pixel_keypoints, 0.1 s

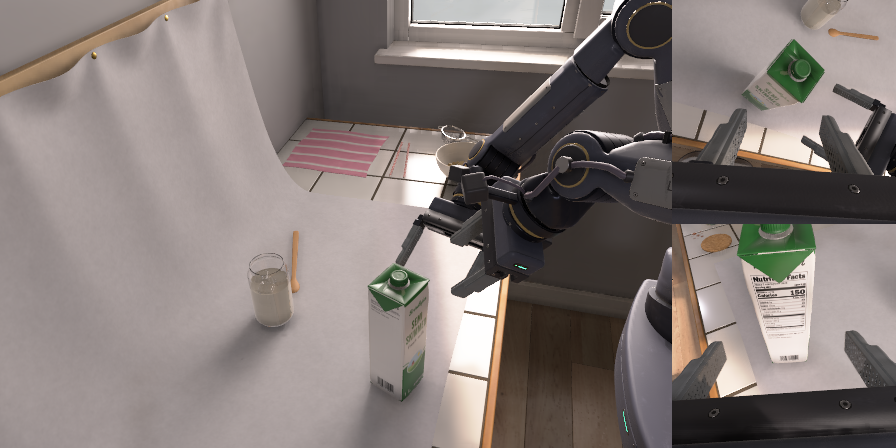R 159 80 898, -50 84 -21, -78 -33 54, 109. L 163 51 708, -41 47 78, 10 -83 56, 66. Camera 769, -5 -81 -58

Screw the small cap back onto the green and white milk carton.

done
